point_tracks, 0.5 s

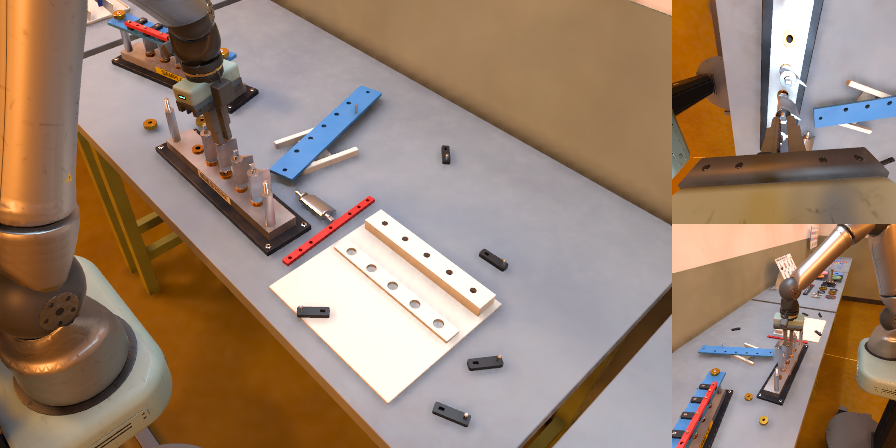R -205 -160 1059, 10 73 68, 60 -58 55, 9. Camera 782, -1 -70 -72
0: (204.1, 73.2, 0.978)
1: (214.7, 137.7, 1.051)
2: (226.2, 129.6, 1.067)

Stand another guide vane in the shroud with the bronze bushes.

0: (206.1, 79.2, 0.986)
1: (214.6, 144.6, 1.056)
2: (230.7, 133.0, 1.078)
